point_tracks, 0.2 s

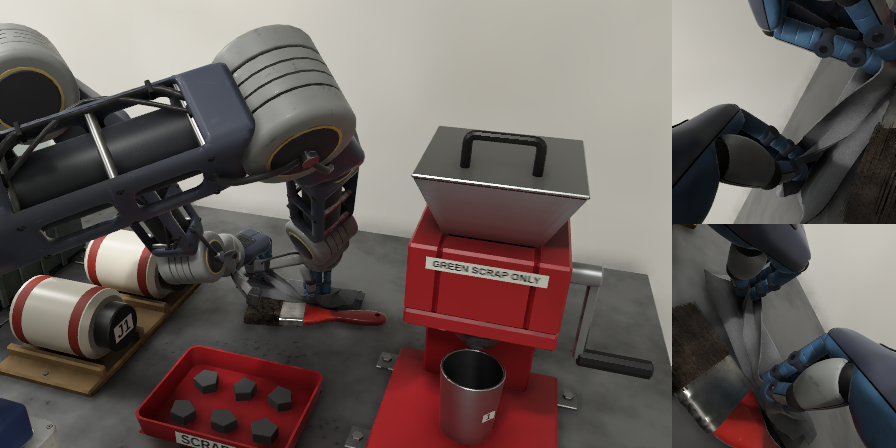R -38 108 1000, 1 84 54, -8 -54 84, 0, tips 14 33 105, 20 41 105, 3 39 106, -10 38 102. L -128 79 1055, 5 56 82, -47 74 -48, 0, tips 12 -32 105, 18 -42 105, 3 -41 107, -10 -38 103. Camera 580, 1 -89 -45
0: (309.2, 227.5, 0.935)
1: (311.8, 293.5, 0.991)
2: (311.3, 285.7, 1.008)
3: (0.014, 0.033, 0.105)
4: (0.020, 0.041, 0.105)
5: (0.003, 0.039, 0.106)
6: (-0.010, 0.038, 0.102)
10: (248.4, 230.3, 0.956)
11: (257.1, 273.8, 1.050)
12: (263.3, 264.7, 1.059)
13: (0.012, -0.032, 0.105)
14: (0.018, -0.042, 0.105)
15: (0.003, -0.041, 0.107)
16: (-0.010, -0.038, 0.103)

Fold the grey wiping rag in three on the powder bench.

0: (309.3, 225.3, 0.935)
1: (311.9, 291.4, 0.991)
2: (311.3, 283.7, 1.008)
3: (0.014, 0.051, 0.098)
4: (0.017, 0.032, 0.102)
5: (0.004, 0.034, 0.103)
6: (-0.010, 0.039, 0.102)
10: (248.3, 230.2, 0.956)
11: (256.9, 273.8, 1.050)
12: (263.2, 264.6, 1.060)
13: (0.014, -0.047, 0.100)
14: (0.017, -0.033, 0.102)
15: (0.004, -0.034, 0.103)
